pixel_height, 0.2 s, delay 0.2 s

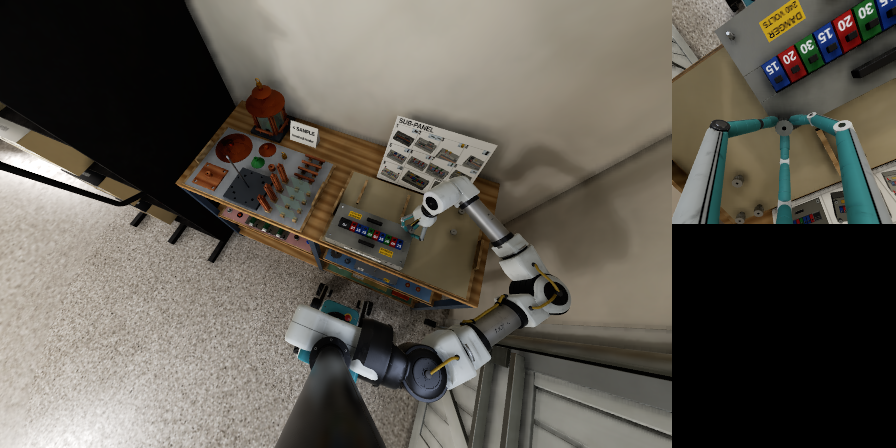R 317 900 329, 0 100 0, -13 0 99, 21, tips 0 -16 199, 15 7 199, -14 10 198. Base. Camera 990, 0 93 37, 100 1 0

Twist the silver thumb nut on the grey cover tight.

R410230090500614500485t500514495i481491492m517488493 B500500500
